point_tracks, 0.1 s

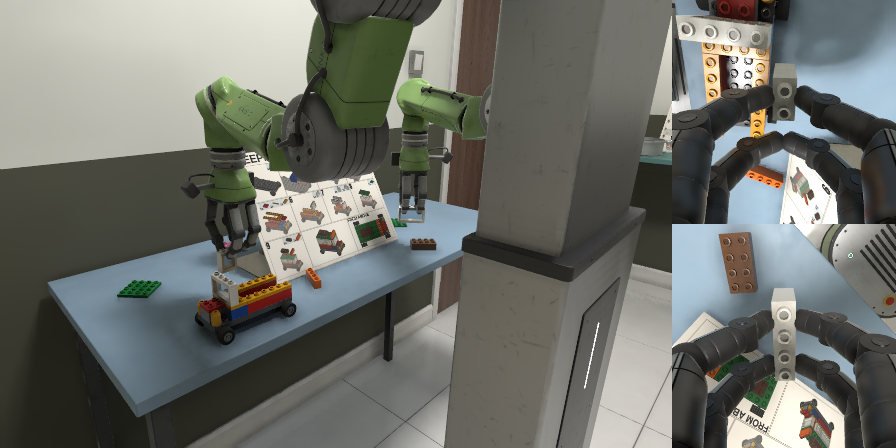R 184 -42 1049, 1 95 32, -4 32 -95, 10, tips 19 -12 146, 18 13 146, -18 13 146, -18 -13 146. L -188 43 791, -1 95 30, -75 -21 63, 11, tips 18 13 146, 18 -13 146, -18 -6 144, -18 6 144. Base. Camera 413, 0 -95 -31
0: (412.8, 157.1, 1.011)
1: (409.6, 204.3, 1.063)
2: (411.1, 207.8, 1.035)
3: (0.019, -0.012, 0.146)
4: (0.018, 0.013, 0.146)
5: (-0.018, 0.013, 0.146)
6: (-0.018, -0.013, 0.146)
10: (228.8, 182.4, 0.754)
11: (228.2, 244.3, 0.800)
12: (238.1, 248.3, 0.781)
13: (0.018, 0.013, 0.146)
14: (0.018, -0.013, 0.146)
15: (-0.018, -0.006, 0.144)
16: (-0.018, 0.006, 0.144)
base: (0.000, 0.000, 0.000)

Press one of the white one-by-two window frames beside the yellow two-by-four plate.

0: (412.8, 157.1, 1.010)
1: (409.8, 204.8, 1.058)
2: (410.8, 207.2, 1.039)
3: (0.019, 0.005, 0.138)
4: (0.018, -0.010, 0.135)
5: (-0.018, -0.008, 0.136)
6: (-0.018, 0.007, 0.136)
10: (236.7, 187.3, 0.746)
11: (238.2, 250.2, 0.790)
12: (244.3, 253.0, 0.776)
13: (0.018, 0.004, 0.142)
14: (0.016, 0.000, 0.141)
15: (-0.018, -0.001, 0.142)
16: (-0.018, 0.001, 0.142)
